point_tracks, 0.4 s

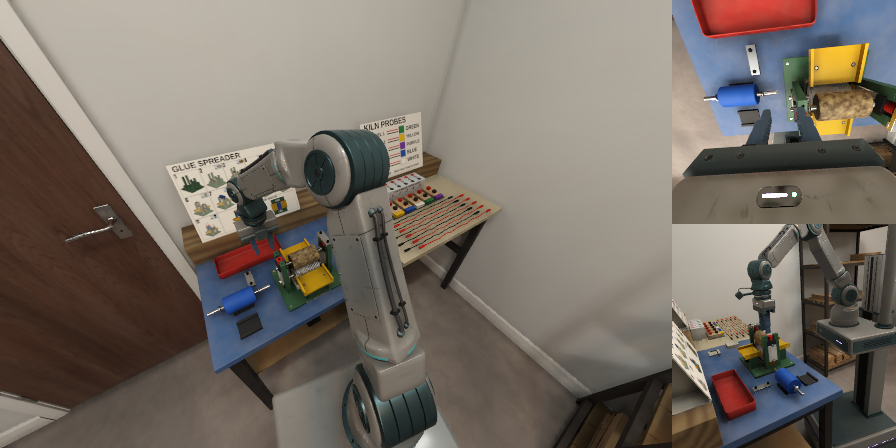R -229 76 716, 0 74 67, 85 -35 39, 36. Base. Camera 1543, 0 -75 -66
0: (254.3, 218.6, 0.636)
1: (254.5, 250.4, 0.705)
2: (271.7, 243.5, 0.727)
base: (0.000, 0.000, 0.000)

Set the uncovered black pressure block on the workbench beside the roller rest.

0: (271.4, 229.9, 0.654)
1: (270.1, 259.9, 0.724)
2: (286.5, 252.9, 0.745)
